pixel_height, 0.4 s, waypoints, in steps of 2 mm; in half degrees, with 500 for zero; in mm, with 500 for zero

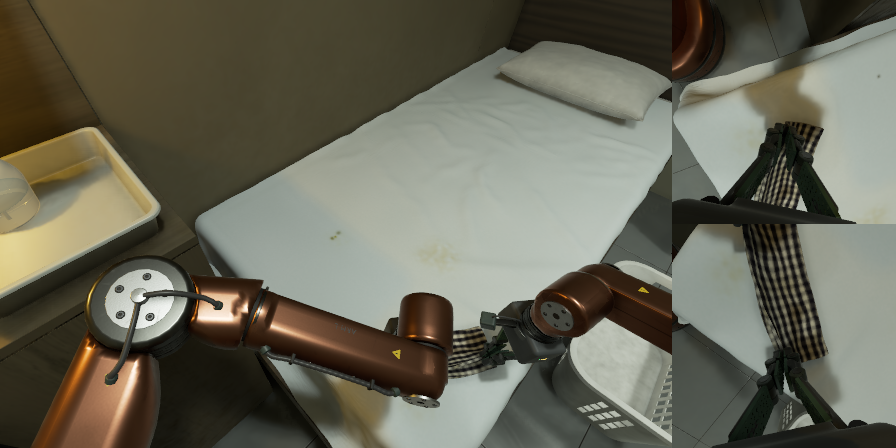R 327 721 255, -10 99 6, -13 -8 99, 3. L 116 723 226, -5 100 7, -13 -7 99, 8. Camera 1293, 0 75 66, 100 0 0

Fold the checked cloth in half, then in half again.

R492349298500500500497 L392364297500500500497
